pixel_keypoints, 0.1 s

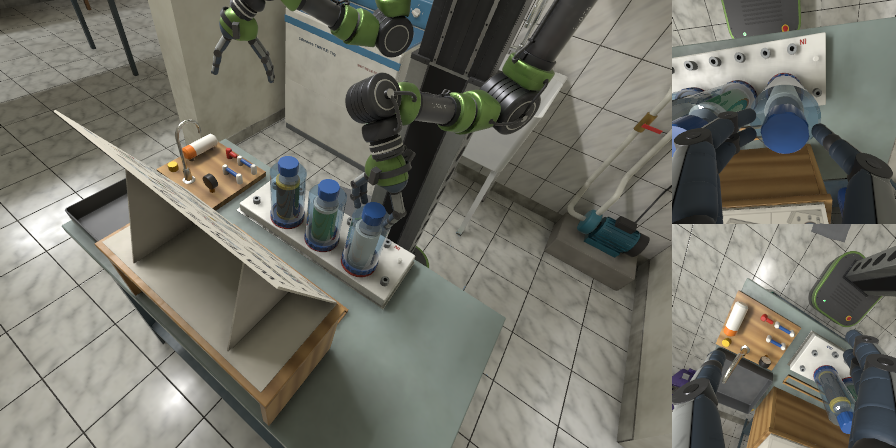R -248 -407 894, -12 64 76, 99 7 10, 126, tips 0 -75 145, 12 74 146, -12 74 146. L 82 -28 717, -13 65 75, 66 62 -43, 61, tips 0 40 146, 12 -39 147, -12 -38 147. Base. Camera 750, 12 -64 -76

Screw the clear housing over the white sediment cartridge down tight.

R403200500379268500435277500t500500500i500500500m500500500 L550415500548495503525465497t500495500i500505500m500505500 B500500500
